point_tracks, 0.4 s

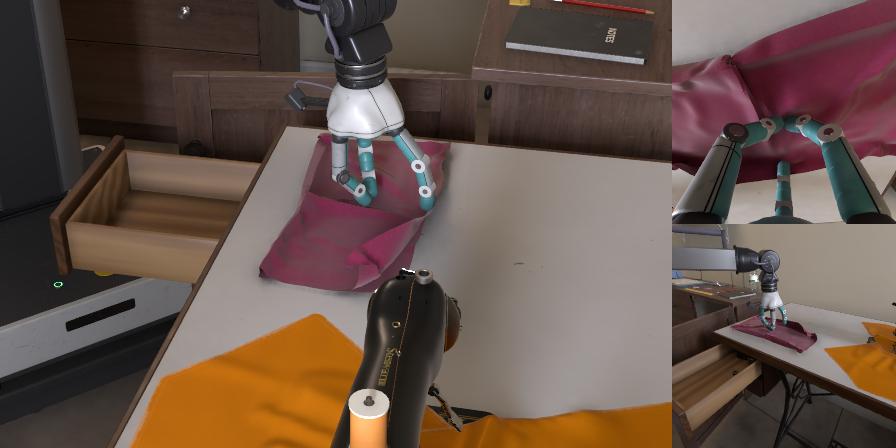R 43 -40 1318, 9 85 51, 81 -36 47, 44, tips 0 -10 146, 8 5 146, -62 36 148. Camera 1458, 0 -84 -54
0: (363.0, 101.3, 1.256)
1: (349.4, 199.7, 1.303)
2: (390.8, 181.5, 1.332)
3: (0.000, -0.010, 0.146)
4: (0.008, 0.005, 0.146)
5: (-0.062, 0.036, 0.148)

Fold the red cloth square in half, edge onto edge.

0: (363.8, 75.9, 1.237)
1: (348.0, 177.6, 1.282)
2: (394.0, 157.9, 1.315)
3: (0.000, -0.013, 0.148)
4: (0.011, 0.005, 0.148)
5: (-0.065, 0.037, 0.147)
